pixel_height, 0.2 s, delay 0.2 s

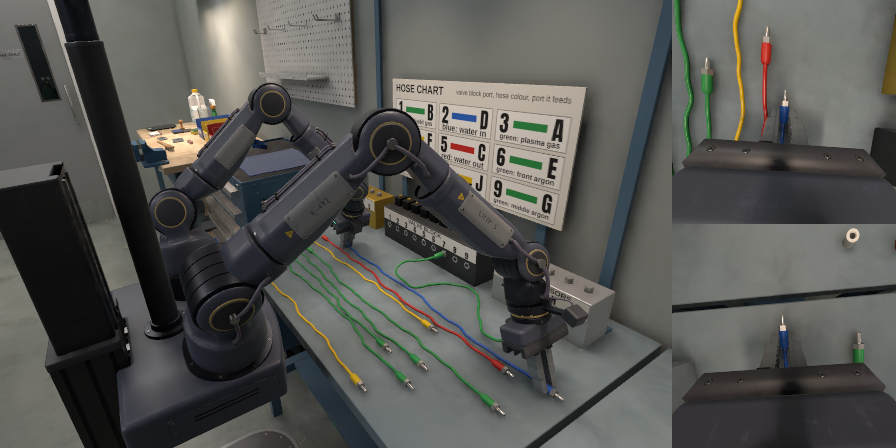R 324 560 523, 17 94 -30, -87 0 -50, 12. L -7 560 1111, -17 94 30, 87 0 50, 12. Base. Camera 575, -3 41 91, 100 7 0

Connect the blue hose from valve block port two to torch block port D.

R548370034500500500488 L346237030500500500488 B500500500
